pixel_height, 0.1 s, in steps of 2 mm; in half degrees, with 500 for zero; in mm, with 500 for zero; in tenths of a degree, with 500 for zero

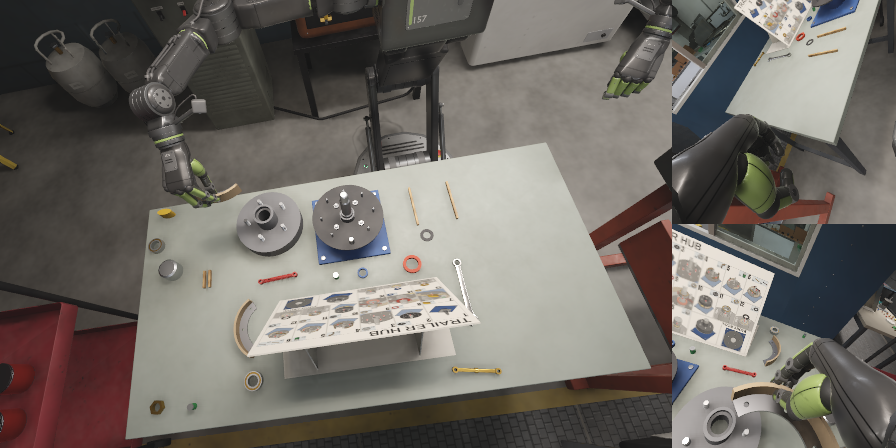R -359 661 372, 27 96 -9, -4 -9 -100, 0, tips 15 40 124, 25 52 126, 6 53 125, -10 43 56, -22 42 51. L 612 744 657, 1 100 0, 54 -1 84, 8, tips 18 -31 106, 18 -63 108, 7 -43 74, -10 -40 66, -22 -39 60. Base. Camera 1761, -10 91 40, 99 11 0

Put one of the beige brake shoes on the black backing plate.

R239191549501469500500t510547467i491472484m498476484r500500500l500500500 L606092508500500500499t500500500i500501500m500500500r500500500l501500499 B500500500
